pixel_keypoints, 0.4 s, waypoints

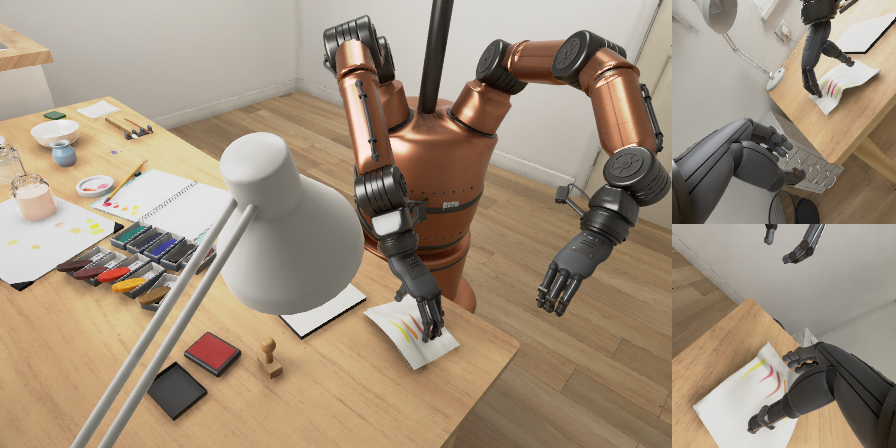R 135 150 755, -3 82 58, 55 49 -67, 80, tips 12 -7 104, 18 86 105, 3 85 105, -11 86 102. L 333 114 699, -12 85 52, 73 -28 63, 26, tips 13 -20 105, 17 -59 106, 3 -59 105, -10 -59 102. Camera 594, 3 -81 -58

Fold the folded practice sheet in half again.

R585569516556619518595681511t500500501i500500500m500500500r500500500 L743512500720599502705618498t500500500i500500500m500500501r500501500
